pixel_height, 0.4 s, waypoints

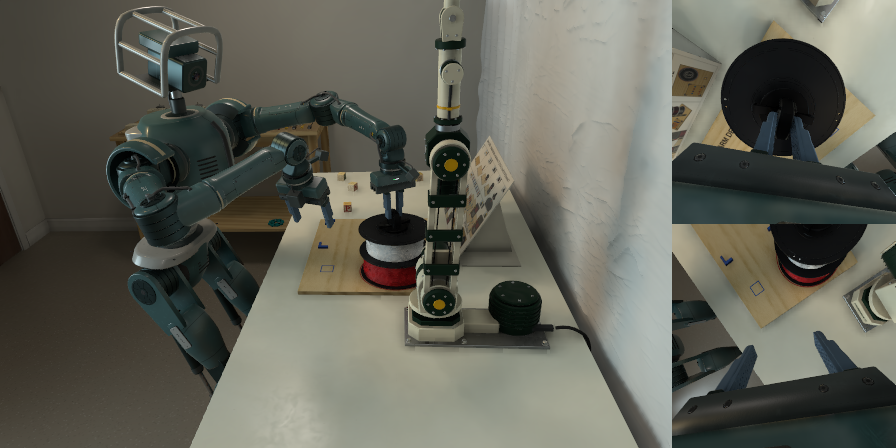R -88 522 1113, 15 94 29, 89 0 -46, 80. L 120 589 1268, 1 100 0, -95 1 -31, 21. Base. Camera 786, -3 44 90, 100 6 0

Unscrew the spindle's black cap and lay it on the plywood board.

L393213193499466500479
